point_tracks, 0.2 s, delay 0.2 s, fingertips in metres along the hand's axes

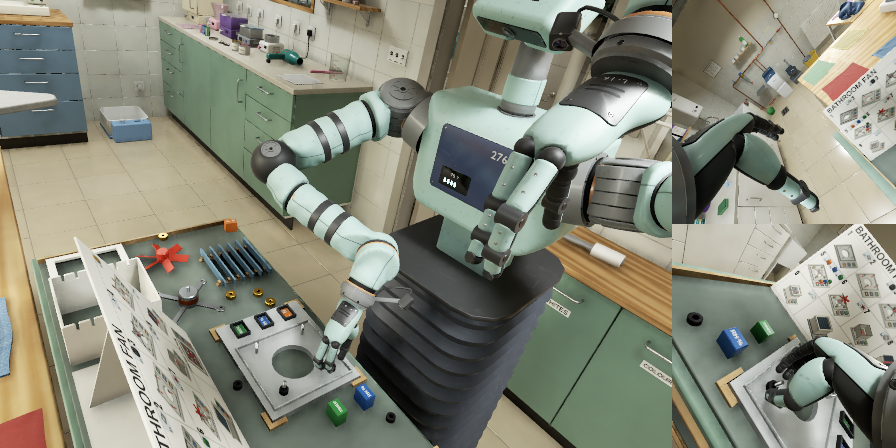R -1 247 793, -13 85 50, -62 32 -71, 24, tips 12 21 104, 18 58 105, 3 58 105. L 131 7 309, -14 85 50, 75 -24 62, 81, tips 13 10 103, 18 -89 104, 3 -90 105. Base. Camera 1512, 14 -85 -51
0: (343.9, 309.5, 0.733)
1: (341.9, 353.0, 0.809)
2: (326.5, 366.4, 0.778)
3 thumb: (0.012, 0.021, 0.104)
4 index: (0.018, 0.058, 0.105)
5 middle: (0.003, 0.058, 0.105)
10: (595.5, 54.6, 0.248)
11: (552.4, 216.3, 0.340)
12: (481.9, 253.4, 0.278)
13 thumb: (0.013, 0.010, 0.103)
14 index: (0.018, -0.089, 0.104)
15 middle: (0.003, -0.090, 0.105)
base: (0.000, 0.000, 0.000)

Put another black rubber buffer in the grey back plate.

0: (375.9, 317.7, 0.690)
1: (370.7, 362.7, 0.767)
2: (355.6, 377.3, 0.735)
4 index: (0.018, 0.057, 0.105)
10: (595.0, 54.3, 0.249)
11: (552.1, 216.1, 0.340)
12: (481.7, 253.0, 0.278)
